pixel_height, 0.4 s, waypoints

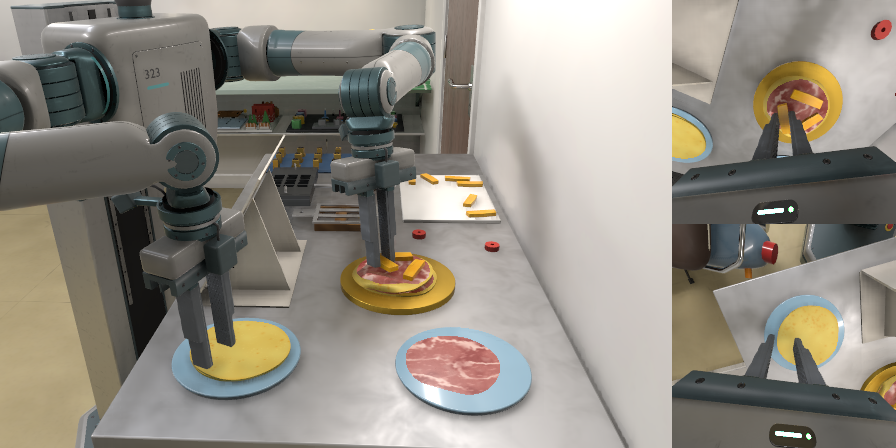R -163 427 588, 2 100 4, 46 -4 89, 36. L 63 419 810, 8 99 -12, 84 0 54, 18. Camera 478, -1 41 91, 100 2 0

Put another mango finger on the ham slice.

R213345051 L380264043500500500496
